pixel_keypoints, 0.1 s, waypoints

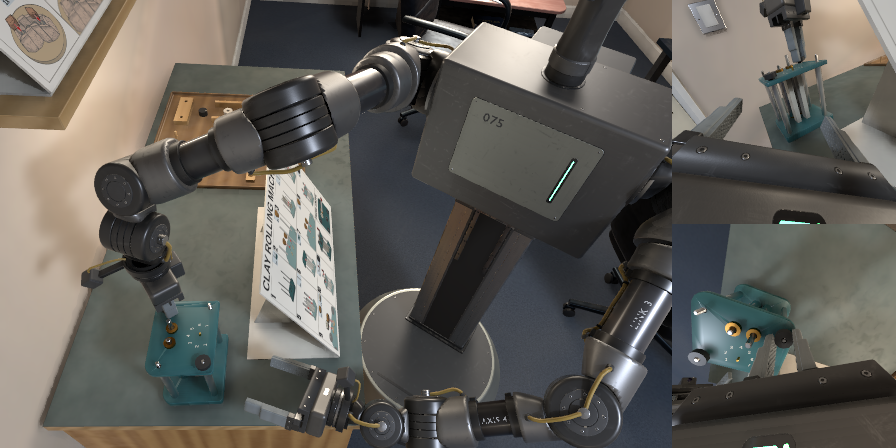R -305 144 825, -7 64 77, -60 -64 48, 24. L -123 277 799, -95 -28 14, 22 -31 92, 110. Base. Camera 920, 7 -64 -77

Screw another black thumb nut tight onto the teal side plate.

R315561499331624505330611494 L494769501 B500500500
